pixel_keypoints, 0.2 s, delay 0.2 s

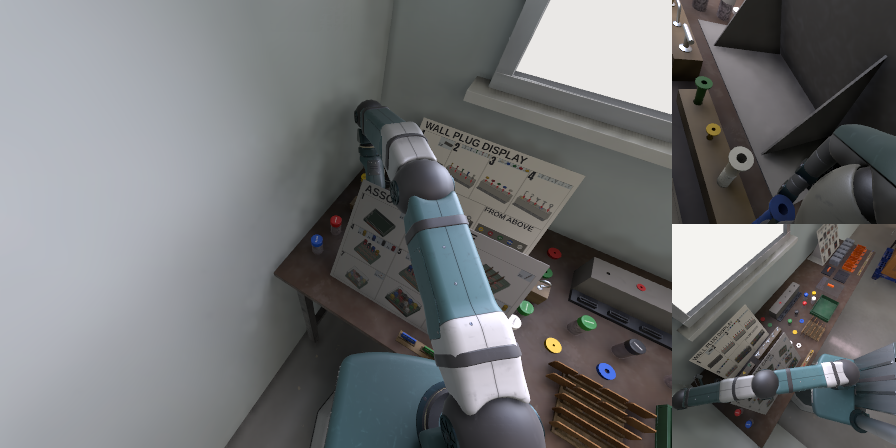R 122 -85 901, 10 45 89, -1 89 -45, 1, tips 15 35 124, 16 58 126, 7 44 67. Base. Camera 789, 0 -58 -82

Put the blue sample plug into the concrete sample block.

R541415489540450488540455493t501506498i501493498m500501498 B500500500
